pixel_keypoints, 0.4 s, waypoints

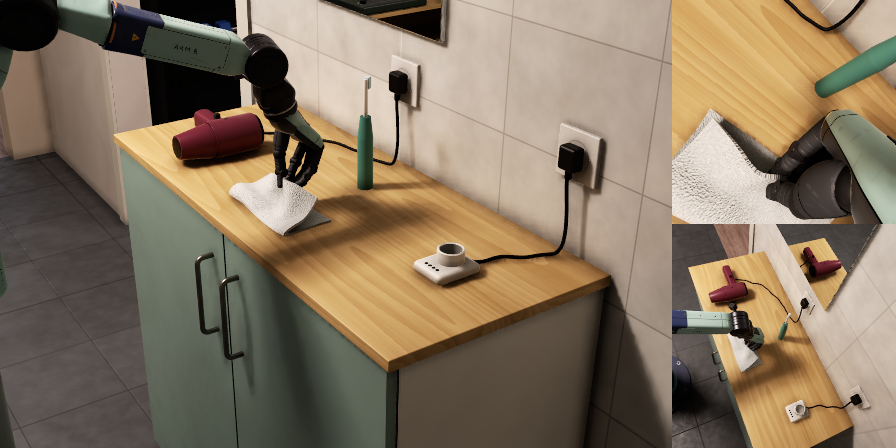R -88 -78 1689, -23 93 27, 78 1 62, 0, tips 16 40 125, 22 52 126, 4 48 126, -12 47 122, -27 49 109. Camera 731, -1 -90 -44

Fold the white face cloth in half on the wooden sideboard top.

R462341500448439504457439504t504542476i497476488m502488493l500501500
